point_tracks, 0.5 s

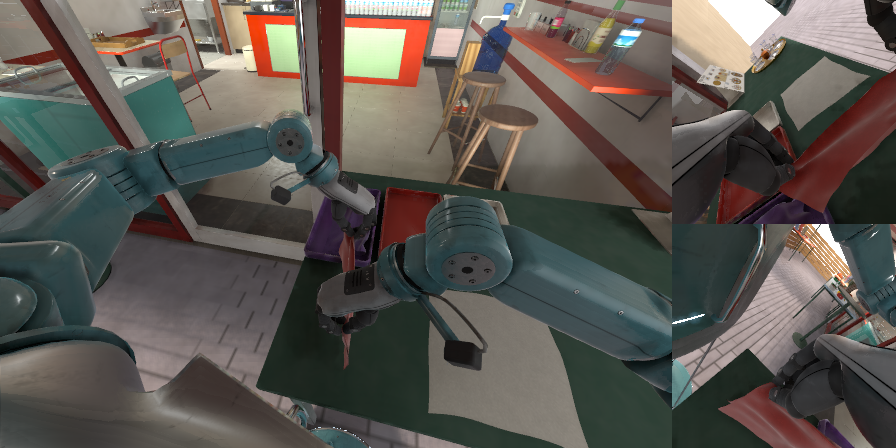R 14 153 373, 0 69 72, -99 -10 9, 0, tips 18 44 122, 22 58 125, 5 54 125. L 32 19 503, 0 69 72, -99 -9 9, 0, tips 13 -45 121, 17 -57 125, 4 -54 122. Base. Head 28 46. Camera 536, 0 -69 -72
0: (347.2, 283.4, 0.286)
1: (351.0, 325.3, 0.372)
2: (337.9, 323.6, 0.374)
3: (0.018, 0.044, 0.122)
4: (0.022, 0.058, 0.125)
5: (0.005, 0.054, 0.125)
10: (354.1, 184.7, 0.417)
11: (346.0, 231.7, 0.504)
12: (355.8, 232.6, 0.502)
13: (0.013, -0.045, 0.121)
14: (0.017, -0.057, 0.125)
15: (0.004, -0.054, 0.122)
base: (0.000, 0.000, 0.000)
head: (0.489, 0.804)

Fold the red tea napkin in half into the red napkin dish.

0: (345.6, 269.1, 0.283)
1: (349.8, 315.3, 0.368)
2: (336.6, 312.6, 0.371)
3: (0.019, 0.068, 0.110)
4: (0.020, 0.038, 0.116)
5: (0.005, 0.046, 0.120)
10: (364.7, 175.0, 0.410)
11: (354.6, 224.1, 0.498)
12: (364.5, 225.5, 0.495)
13: (0.019, -0.066, 0.110)
14: (0.020, -0.036, 0.116)
15: (0.005, -0.050, 0.120)
